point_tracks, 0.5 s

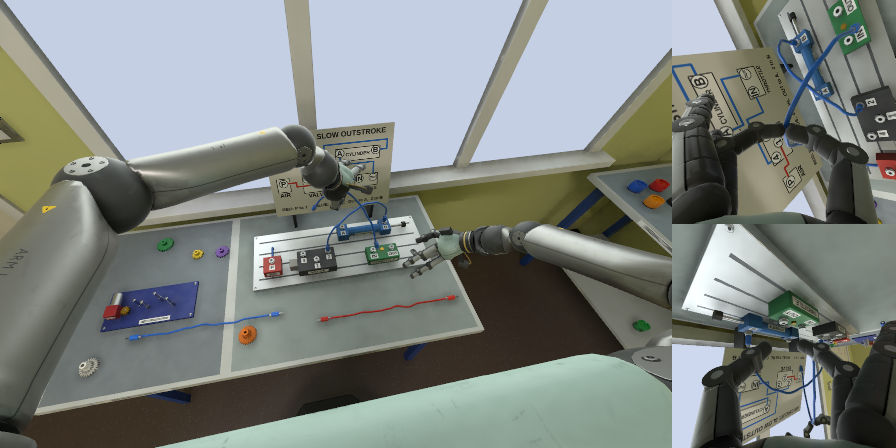R 262 70 862, -65 13 75, -49 68 -54, 29, tips 0 -24 144, 23 103 129, 0 23 146, -23 100 131. L 27 -94 771, 26 8 96, -36 93 2, 0, tips 0 11 129, 23 -82 143, 0 -7 131, -23 -82 143. Base. Camera 846, 0 -62 -79
0: (453.5, 242.0, 0.772)
1: (419.3, 239.3, 0.875)
2: (414.3, 250.4, 0.849)
3: (0.000, -0.024, 0.144)
4: (0.023, 0.103, 0.129)
5: (0.000, 0.023, 0.146)
6: (-0.023, 0.100, 0.131)
10: (333.2, 180.5, 0.656)
11: (343.3, 193.5, 0.772)
12: (345.8, 186.9, 0.771)
13: (0.000, 0.011, 0.129)
14: (0.023, -0.082, 0.143)
15: (0.000, -0.007, 0.131)
16: (-0.023, -0.082, 0.143)
base: (0.000, 0.000, 0.000)

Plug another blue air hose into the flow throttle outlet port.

0: (453.3, 242.0, 0.772)
1: (419.1, 239.3, 0.875)
2: (414.1, 250.4, 0.849)
4: (0.023, 0.102, 0.129)
6: (-0.023, 0.104, 0.128)
10: (347.1, 178.3, 0.671)
11: (355.5, 190.6, 0.787)
12: (358.0, 184.2, 0.786)
13: (0.000, 0.008, 0.127)
15: (0.000, 0.000, 0.127)
